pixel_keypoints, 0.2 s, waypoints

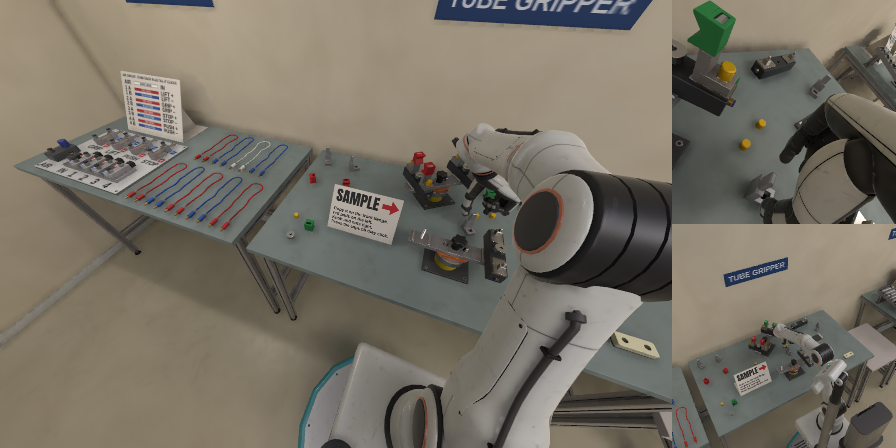R 481 -46 761, 0 66 75, 100 -6 6, 31, tips 21 30 177, 21 103 178, 9 62 105, -14 57 94, -31 55 85. Base. Camera 643, 0 -65 -76

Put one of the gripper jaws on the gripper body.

R655447528629486525643486524t499500500i500500500m500500499l500500500 B499500500
